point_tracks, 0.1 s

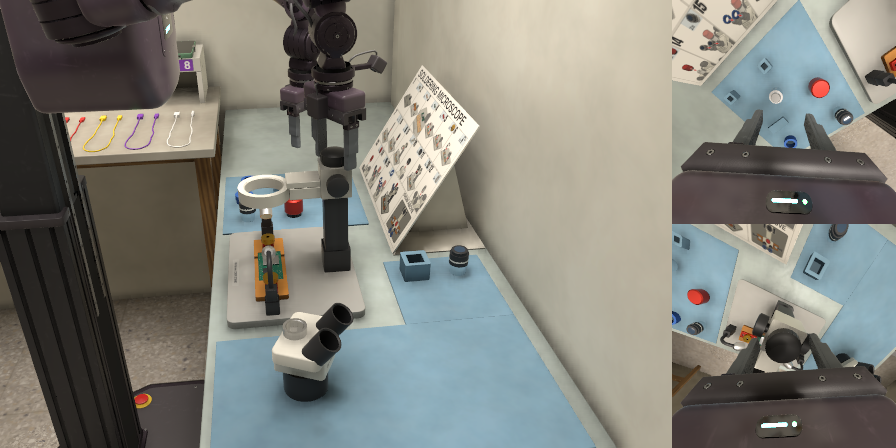R -1 -118 1059, 2 88 48, 61 37 -70, 71. L -66 -193 1366, 0 87 49, -61 40 -69, 60. Base. Camera 655, -1 -87 -49
0: (332.8, 85.9, 1.001)
1: (318.8, 146.9, 1.090)
2: (351.0, 162.3, 1.027)
10: (303.6, 83.1, 1.307)
11: (293.5, 141.6, 1.339)
12: (316.4, 130.9, 1.394)
base: (0.000, 0.000, 0.000)

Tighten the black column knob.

0: (332.7, 85.7, 1.000)
1: (319.8, 147.3, 1.088)
2: (349.8, 161.7, 1.028)
10: (303.6, 83.1, 1.307)
11: (293.5, 141.6, 1.338)
12: (316.4, 130.9, 1.394)
